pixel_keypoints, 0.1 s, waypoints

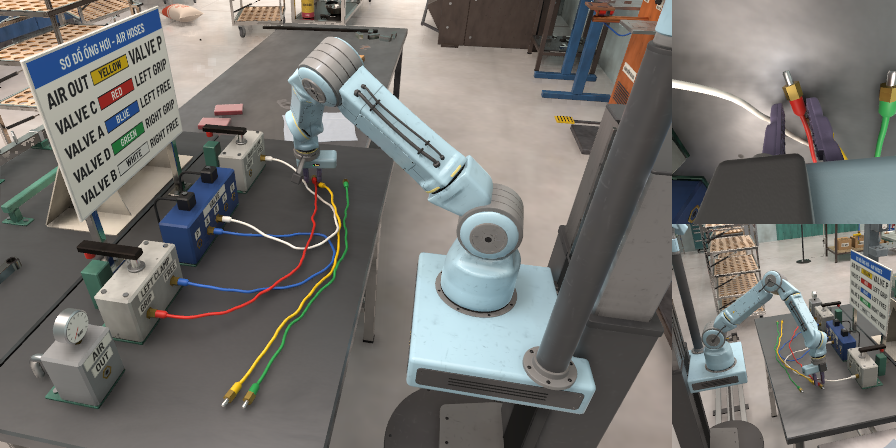R -75 -129 1349, 1 64 76, 100 2 -3, 23. Base. Camera 692, 0 -82 -58

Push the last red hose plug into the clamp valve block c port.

R471386504467434504479434504 B500500500
